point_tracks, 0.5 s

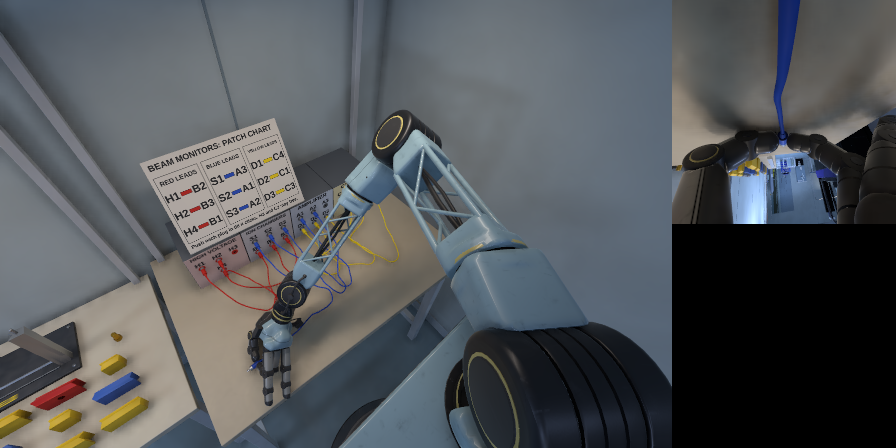R -232 412 896, -44 86 26, 59 50 -63, 8, tips 0 -18 158, 30 121 160, 0 13 160, -30 123 158. Camera 952, 0 -67 -75
0: (271.8, 331.8, 0.864)
1: (254.1, 359.2, 0.905)
2: (258.2, 366.8, 0.887)
3: (0.000, -0.018, 0.158)
4: (0.030, 0.121, 0.160)
5: (0.000, 0.013, 0.160)
6: (-0.030, 0.123, 0.158)

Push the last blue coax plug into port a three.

0: (271.9, 332.3, 0.865)
1: (255.0, 360.9, 0.903)
2: (257.9, 366.2, 0.890)
3: (0.000, -0.004, 0.149)
4: (0.030, 0.115, 0.164)
5: (0.000, -0.013, 0.142)
6: (-0.030, 0.116, 0.165)
